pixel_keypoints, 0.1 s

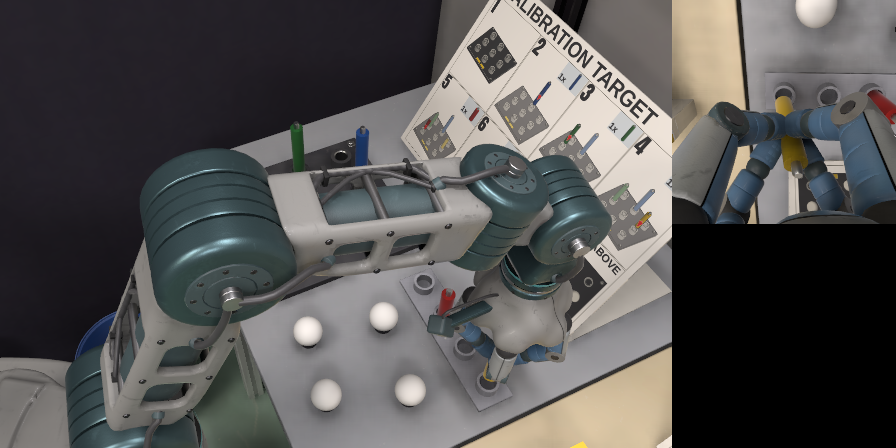R 188 146 795, 1 61 80, 34 -75 57, 11, tips 0 -7 155, 13 0 152, 0 23 157, -13 0 152. Base. Camera 823, -1 -61 -80

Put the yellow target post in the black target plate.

R686581469662679477665656469t500524482i472501480m500456466r530501477 B500500500
